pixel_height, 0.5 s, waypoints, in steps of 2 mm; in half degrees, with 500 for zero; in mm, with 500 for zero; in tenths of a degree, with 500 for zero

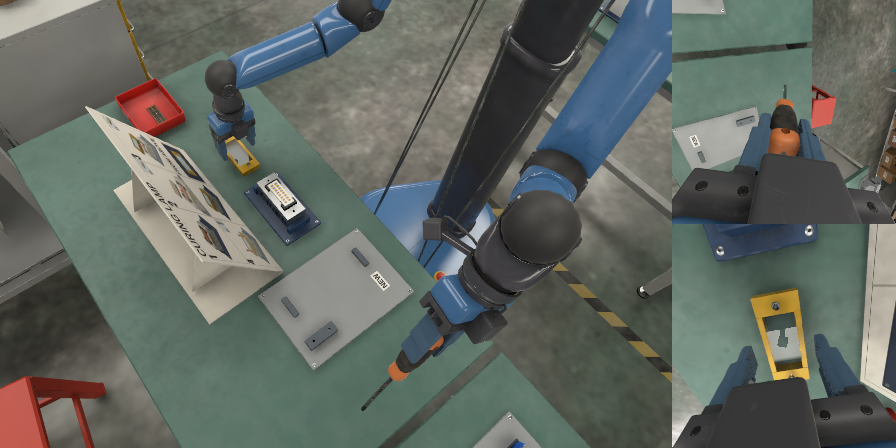R -194 963 738, -1 100 0, -78 0 -62, 68. L 146 615 161, -38 87 -32, -82 -47 -32, 31. Base. Camera 1824, 5 88 48, 100 -5 0

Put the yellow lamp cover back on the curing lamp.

R237151419 L423345605500500500470 B500500500
